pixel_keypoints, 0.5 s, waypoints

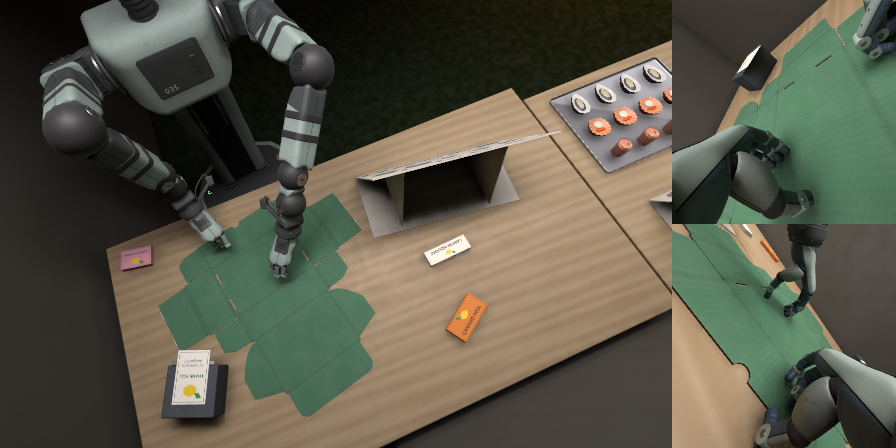R -314 43 1025, 15 45 88, 62 66 -44, 24, tips 13 14 91, 14 64 92, 5 37 62, -8 34 55. L -140 97 978, 6 37 93, 36 -88 32, 47, tips 13 -10 104, 18 -70 105, 3 -70 105, -10 -70 102. Base. Camera 1732, -6 -36 -93

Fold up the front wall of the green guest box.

R368492493385514492391527495t502502499m500500501r500500499 L438532504453534505442572503t500501500i500499500m500500500r500500500 B500500500
